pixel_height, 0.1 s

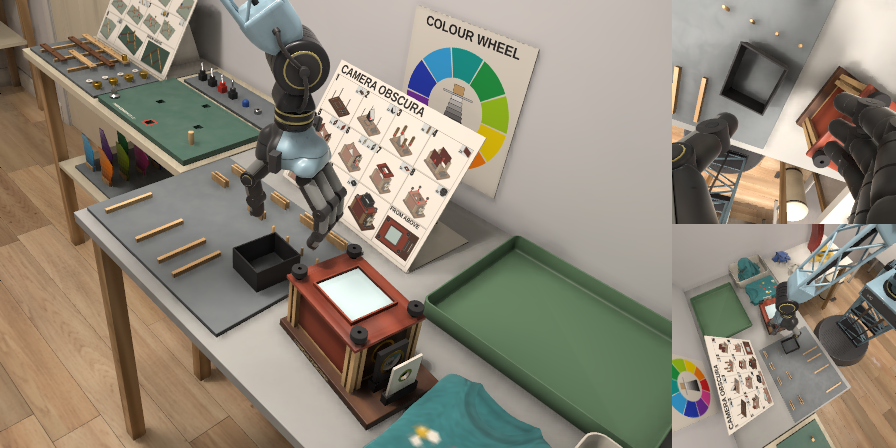R -22 599 830, 1 100 0, 91 -1 -42, 99, tips 0 -62 176, 30 60 178, 0 60 178, -30 60 178. Camera 768, 6 59 81, 100 -10 0

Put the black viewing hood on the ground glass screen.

R275218143500529501501t500500500i500500500m500500500r500500500
